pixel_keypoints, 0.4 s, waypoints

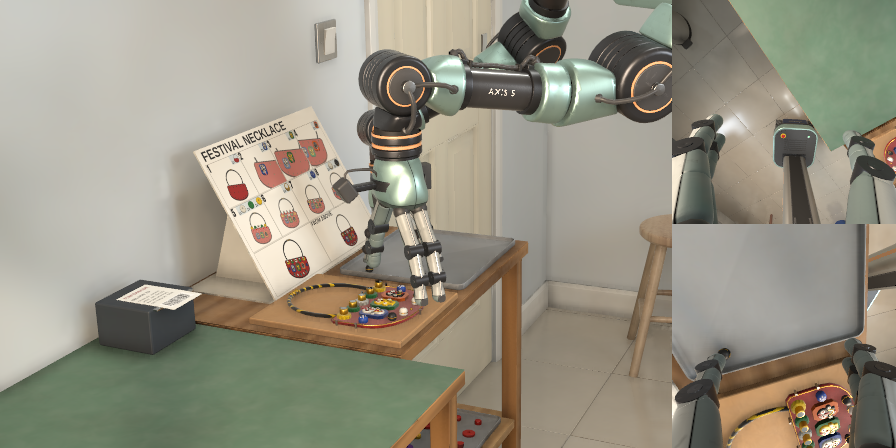R 117 58 2039, 17 97 19, 78 -1 -63, 126, tips 0 -75 146, 12 74 147, -12 74 147. L 79 60 1362, 5 96 29, -41 -25 88, 126, tips 0 75 145, 12 -74 147, -12 -74 147. Base. Camera 699, -4 -96 -29

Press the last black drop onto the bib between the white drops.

R545449504526542501582546512t500515499i500481499m500483499 L560429500 B500500500
